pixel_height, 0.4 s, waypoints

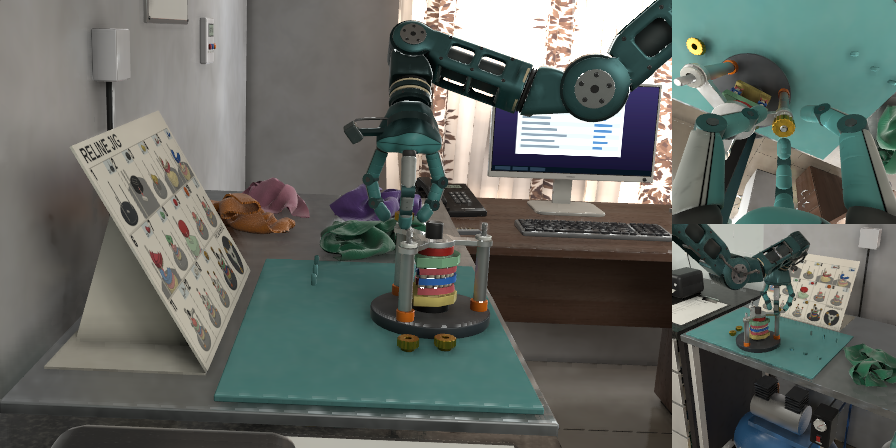R 107 254 1171, 0 100 0, 4 0 100, 46, tips 0 -31 152, 27 15 153, -27 16 152. Base. Camera 400, 1 23 97, 100 -3 0

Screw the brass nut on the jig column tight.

R404213145500500500494t500505500i494497499m504498500 B500500500
